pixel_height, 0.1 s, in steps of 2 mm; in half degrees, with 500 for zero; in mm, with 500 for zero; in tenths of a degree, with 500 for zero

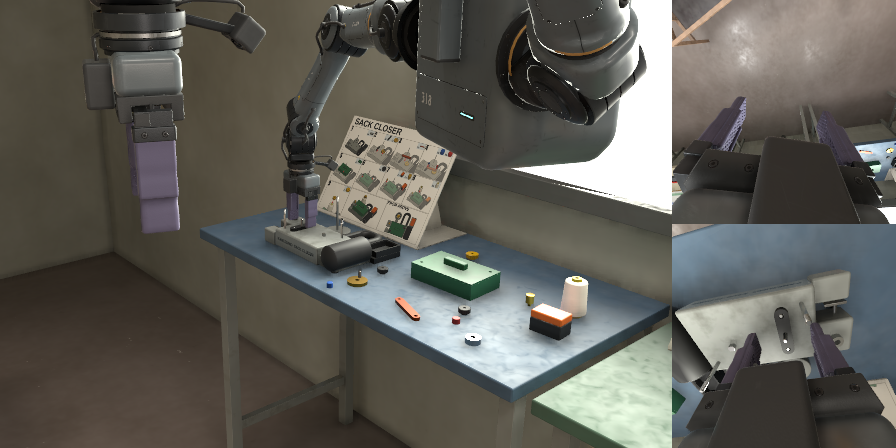R -84 652 1883, 0 100 0, -62 0 78, 66. L -152 196 620, 0 100 0, -31 0 95, 94. Base. Camera 1550, 0 33 94, 100 -1 0

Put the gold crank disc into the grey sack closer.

R302205466500498500500 L152196677 B500500500
